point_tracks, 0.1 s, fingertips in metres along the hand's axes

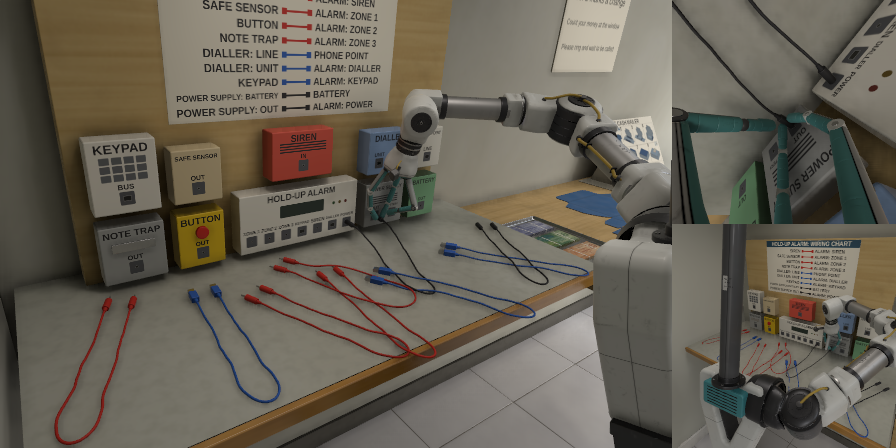R 119 -21 1214, -25 77 58, -61 -60 53, 14, tips 0 -19 167, 10 6 201, -9 2 200. Base. Camera 495, 5 -92 -39
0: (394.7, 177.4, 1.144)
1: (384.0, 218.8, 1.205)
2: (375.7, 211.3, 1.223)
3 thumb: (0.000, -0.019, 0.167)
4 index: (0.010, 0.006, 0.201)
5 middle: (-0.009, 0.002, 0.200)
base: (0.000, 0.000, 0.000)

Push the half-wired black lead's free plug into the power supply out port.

0: (394.8, 177.5, 1.144)
1: (382.6, 217.4, 1.209)
2: (377.4, 212.9, 1.220)
4 index: (-0.002, 0.003, 0.197)
5 middle: (0.002, 0.002, 0.197)
